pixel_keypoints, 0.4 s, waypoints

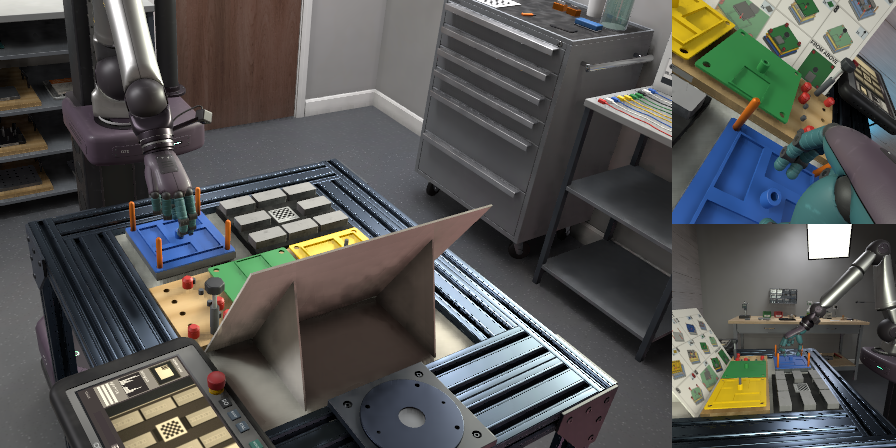R -298 -5 1333, -6 85 53, 48 49 -73, 47, tips 15 16 124, 24 78 126, 6 77 125, -10 40 66, -21 39 59. Base. Camera 1643, 9 -84 -53

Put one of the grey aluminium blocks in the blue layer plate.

R349383490346455492358483488t500500500i500500500m500500500r500500500l500500500 B500500500
